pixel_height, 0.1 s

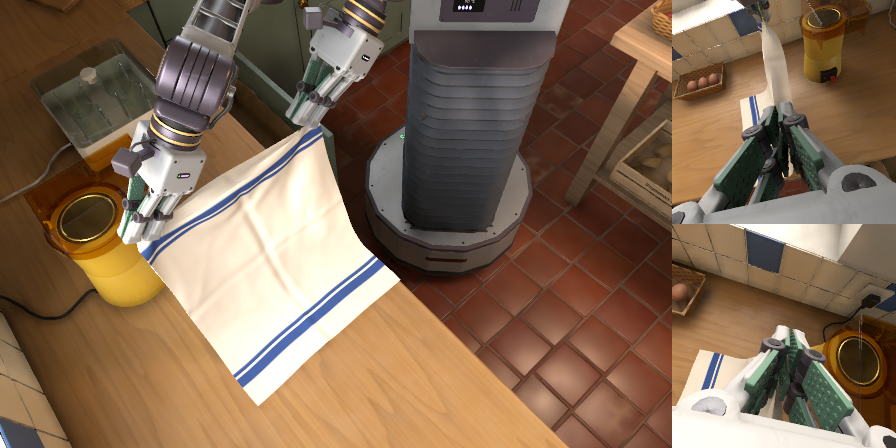R -305 604 376, -49 76 -42, -65 0 76, 3. L -83 594 565, -57 66 -49, -65 0 76, 3. Camera 907, -5 85 52, 100 6 0

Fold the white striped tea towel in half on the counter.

R137223314500501501503 L303107323500500501502
